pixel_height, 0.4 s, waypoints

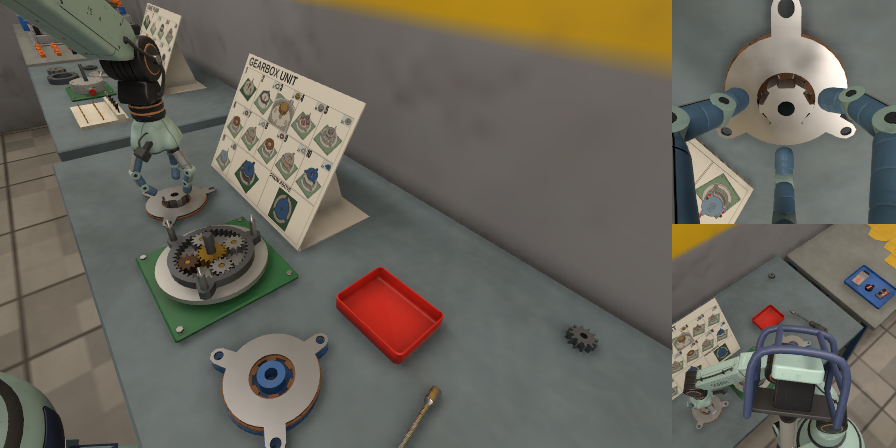R -346 405 636, 0 100 0, -93 0 36, 63, tips 0 -40 146, 34 19 147, -34 20 146. Base. Camera 465, 2 62 78, 100 -3 0

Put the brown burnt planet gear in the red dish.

R179181127500500500499t500500500i500500500m499500500
